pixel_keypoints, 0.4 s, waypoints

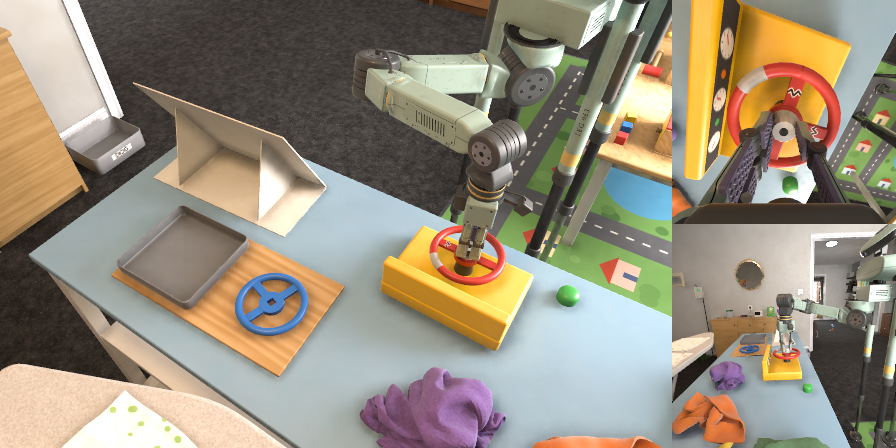R 265 39 990, 2 67 74, 30 -71 64, 27. Base. Camera 890, -2 -67 -74

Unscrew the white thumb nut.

R644464500640537504625520495
